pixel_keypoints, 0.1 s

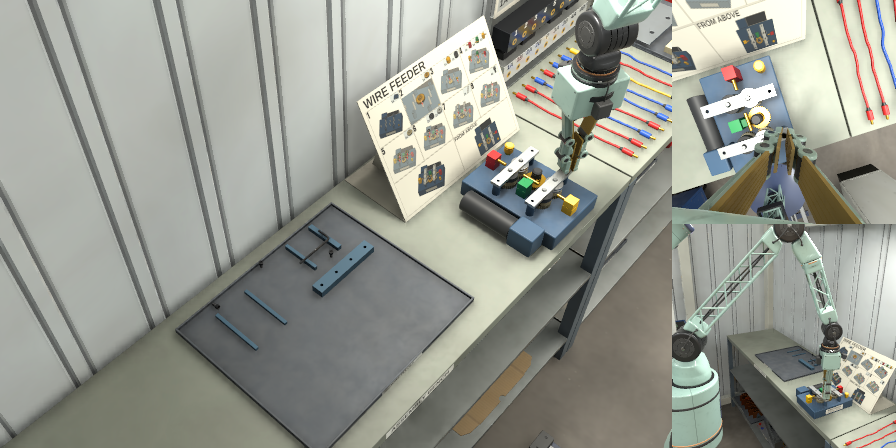R 508 -138 1693, 2 65 76, 94 -27 21, 7. Base. Camera 2099, -3 -65 -76

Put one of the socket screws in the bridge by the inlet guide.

R742342501726404503735404499 B500500500
